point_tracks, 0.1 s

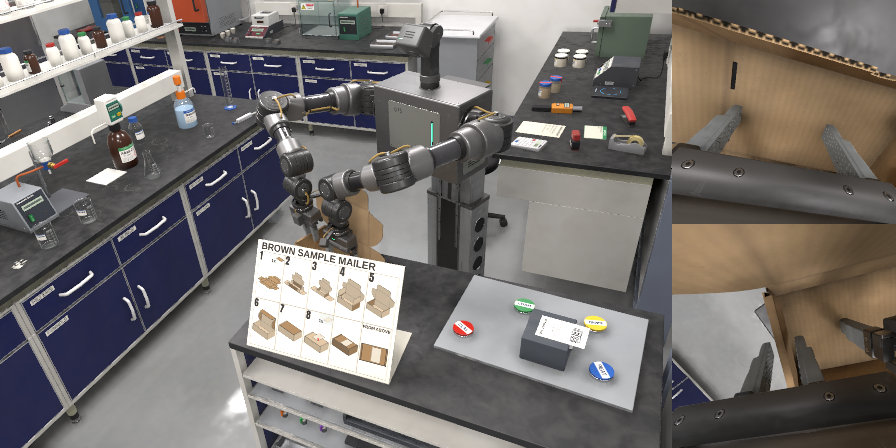R -80 38 1889, 20 76 61, 67 35 -65, 27. L 21 127 1821, 9 84 54, -69 -33 64, 99. Base. Camera 1995, -9 -84 -54
0: (303.1, 206.5, 1.815)
1: (307.0, 231.6, 1.905)
2: (316.0, 236.7, 1.874)
10: (338.2, 231.4, 1.756)
11: (328.9, 255.1, 1.859)
12: (354.5, 268.9, 1.783)
base: (0.000, 0.000, 0.000)

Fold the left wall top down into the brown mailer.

0: (302.5, 211.4, 1.819)
1: (308.2, 234.4, 1.913)
2: (317.2, 239.6, 1.883)
10: (338.4, 233.7, 1.760)
11: (329.3, 257.1, 1.863)
12: (354.8, 271.1, 1.787)
